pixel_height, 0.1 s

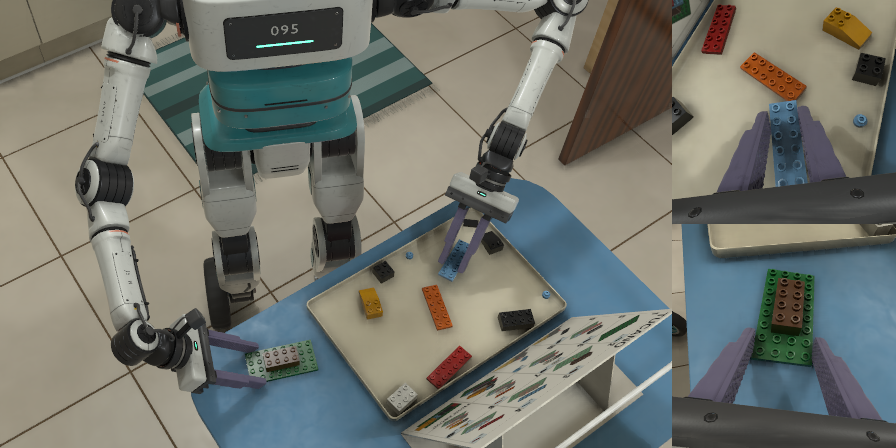R -114 1445 683, 71 68 18, 24 0 -97, 62. L 269 1411 894, -33 75 -57, -87 0 50, 31. Base. Camera 1462, 2 82 57, 100 -3 0

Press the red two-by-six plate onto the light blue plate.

R253364014500500500490 L434268062499509500470
